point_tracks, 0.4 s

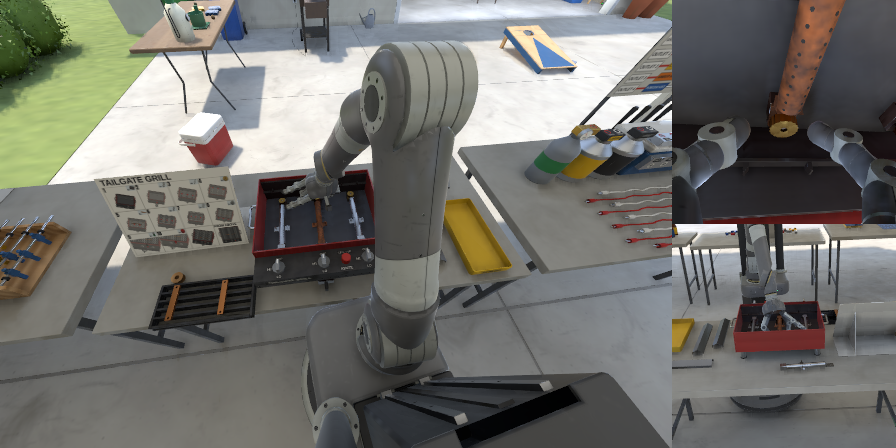R -75 -113 899, -21 20 96, -96 16 -24, 50, tips 0 -42 176, 30 121 160, 0 31 178, -30 123 159. Base. Head -15 55. Camera 774, 0 -57 -82
0: (320.7, 183.8, 0.784)
1: (324.7, 193.8, 0.907)
2: (307.6, 196.1, 0.890)
3: (0.000, -0.042, 0.176)
4: (0.030, 0.121, 0.160)
5: (0.000, 0.031, 0.178)
6: (-0.030, 0.123, 0.159)
base: (0.000, 0.000, 0.000)
head: (-0.263, 0.960)

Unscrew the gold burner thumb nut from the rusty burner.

0: (319.8, 184.8, 0.794)
1: (322.5, 194.9, 0.915)
2: (309.2, 196.3, 0.903)
3: (0.000, -0.031, 0.175)
4: (0.030, 0.124, 0.158)
5: (0.000, 0.024, 0.177)
6: (-0.030, 0.124, 0.157)
base: (0.000, 0.000, -0.001)
head: (-0.265, 0.959)
